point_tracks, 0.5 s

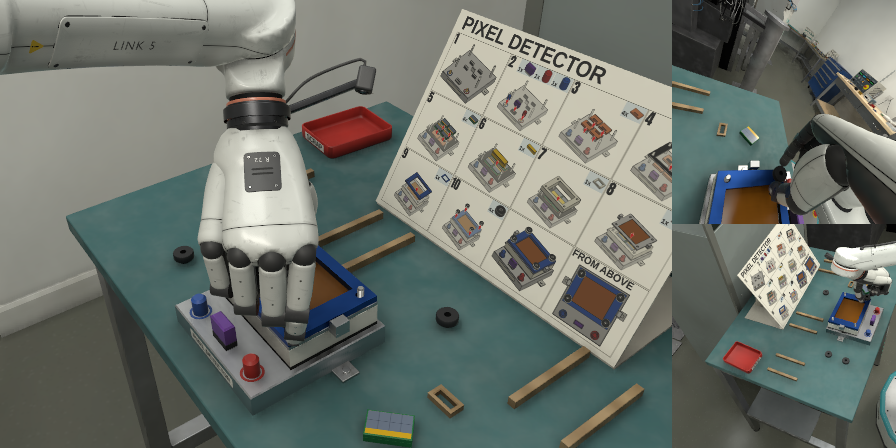R -46 92 748, 2 81 59, 8 59 -80, 16, tips 22 41 177, 22 94 178, 9 62 105, -14 57 94, -30 56 84. Base. Camera 611, -2 -81 -59
0: (284.3, 217.5, 0.677)
1: (290.9, 298.8, 0.763)
2: (292.1, 322.1, 0.734)
3: (0.022, 0.041, 0.177)
4: (0.022, 0.094, 0.178)
5: (0.009, 0.062, 0.105)
6: (-0.014, 0.057, 0.094)
7: (-0.030, 0.056, 0.084)
base: (0.000, 0.000, 0.000)

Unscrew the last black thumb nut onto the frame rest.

0: (284.6, 217.3, 0.678)
1: (290.9, 303.5, 0.757)
2: (291.7, 316.6, 0.741)
3: (0.022, 0.050, 0.175)
4: (0.022, 0.086, 0.177)
5: (0.009, 0.062, 0.104)
6: (-0.014, 0.057, 0.093)
